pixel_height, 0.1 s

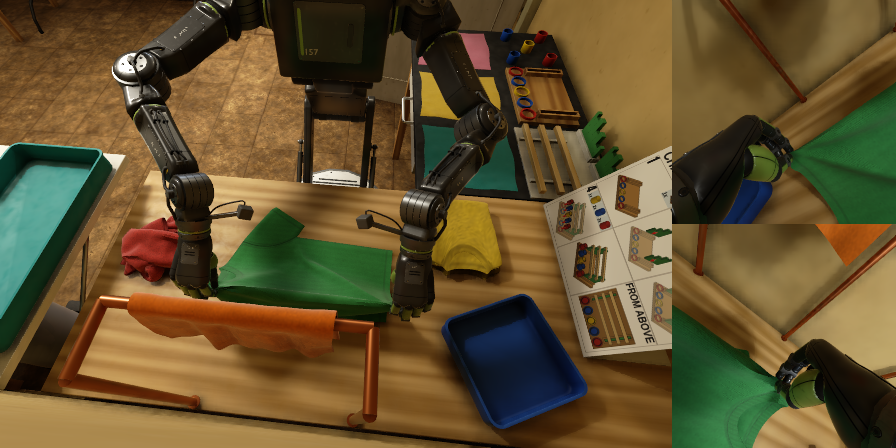R -265 694 260, -1 100 -5, -10 -5 -99, 0, tips 16 43 123, 20 58 126, 5 57 125, -12 51 122, -28 53 109. L 131 692 222, 0 100 -6, 10 6 99, 0, tips 18 -47 122, 23 -59 126, 4 -54 124, -12 -52 122, -28 -54 109. Base. Camera 812, 0 86 52, 100 0 0

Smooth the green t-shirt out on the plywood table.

R212286117500500500501t503524488i499482493m500493497r500500500l500500500 L396303119t501479489i497518493m501504498r500500500l500500500 B500500500
